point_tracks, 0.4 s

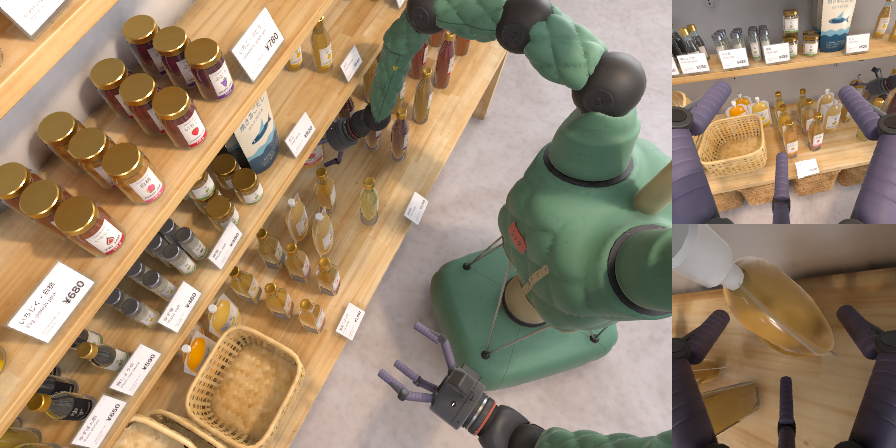R -67 -219 1422, -72 28 64, 2 -91 41, 102. L 103 219 811, -77 -51 37, 52 -85 -10, 102. Camera 1749, -7 -41 -91
0: (341.7, 133.7, 1.346)
1: (311.6, 167.3, 1.397)
2: (313.1, 132.6, 1.447)
10: (456.9, 397.4, 0.767)
11: (414.8, 321.8, 0.805)
12: (376.7, 381.0, 0.817)

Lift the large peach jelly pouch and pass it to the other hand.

0: (337.1, 136.9, 1.361)
1: (307.5, 169.9, 1.412)
2: (309.1, 135.4, 1.462)
10: (457.0, 397.6, 0.767)
11: (415.0, 321.9, 0.805)
12: (376.8, 381.0, 0.817)
